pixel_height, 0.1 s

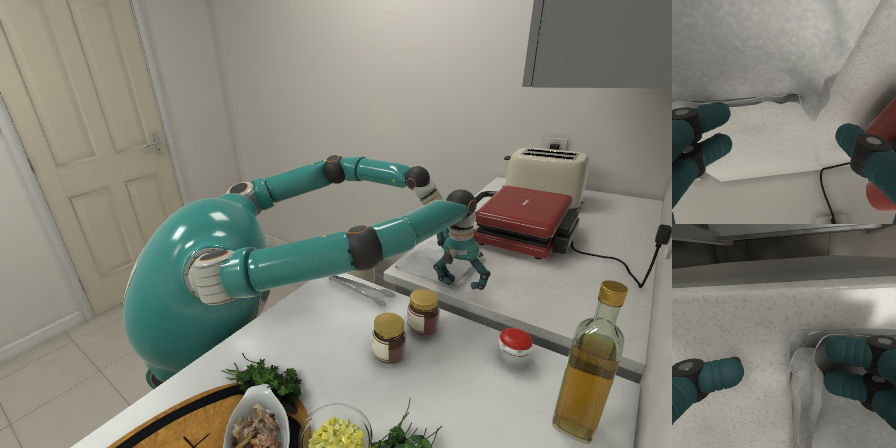R 299 602 845, 7 100 -5, -76 9 64, 48, tips 0 -33 130, 12 32 131, -12 32 131. L 337 547 976, 53 79 -30, 65 -15 75, 70, tips 0 44 144, 12 -43 145, -12 -43 145. Camera 614, -3 43 90, 100 7 0

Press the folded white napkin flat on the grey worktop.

R463286011500500500501t500500500i500500500m500500500 L461243065487475506501t500500500i500500500m500500500
